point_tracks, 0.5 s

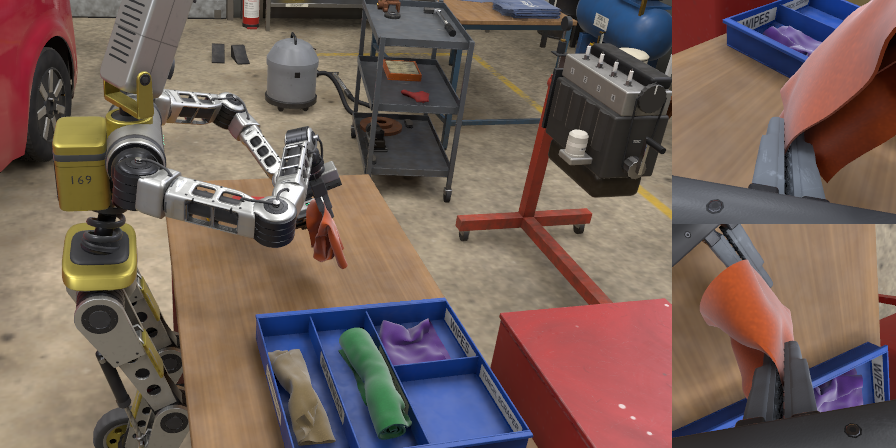R -21 -25 1902, 29 79 54, 93 -37 4, 3. L -20 40 1998, 56 72 -42, -77 26 -58, 3. Base. Camera 1130, 7 -87 -49
0: (311.5, 172.0, 1.837)
1: (322.1, 214.3, 1.902)
2: (331.0, 210.8, 1.903)
10: (302.1, 205.4, 2.049)
11: (323.8, 239.8, 1.991)
12: (330.7, 237.4, 2.004)
base: (0.000, 0.000, 0.000)

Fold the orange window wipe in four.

0: (311.5, 172.0, 1.837)
1: (322.4, 214.2, 1.902)
2: (330.8, 210.8, 1.903)
10: (308.7, 203.4, 2.055)
11: (328.2, 237.9, 1.994)
12: (334.6, 236.1, 2.004)
